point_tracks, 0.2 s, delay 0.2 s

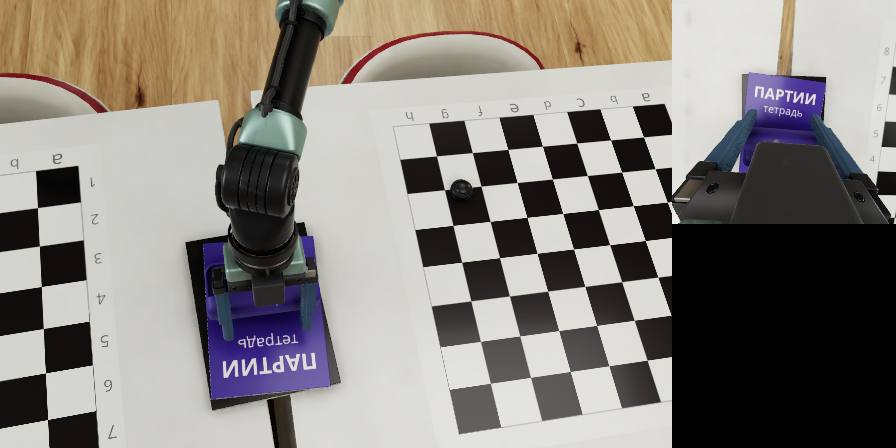R -81 118 816, -5 65 76, -98 11 -16, 80. Camera 870, 11 -39 -92
0: (263.6, 261.4, 0.725)
1: (308.3, 317.5, 0.824)
2: (223.6, 329.0, 0.808)

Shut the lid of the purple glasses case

0: (261.6, 247.9, 0.717)
1: (307.0, 305.9, 0.817)
2: (221.4, 317.3, 0.801)
